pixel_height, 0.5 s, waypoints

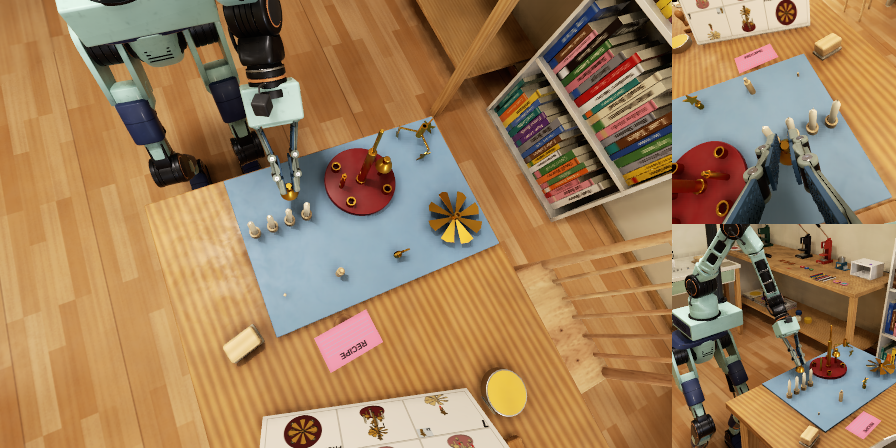R -35 581 252, 18 75 -64, -96 -1 -28, 14. Base. Camera 701, 10 96 28, 99 -10 0

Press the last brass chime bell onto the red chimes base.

R335162148500474500486
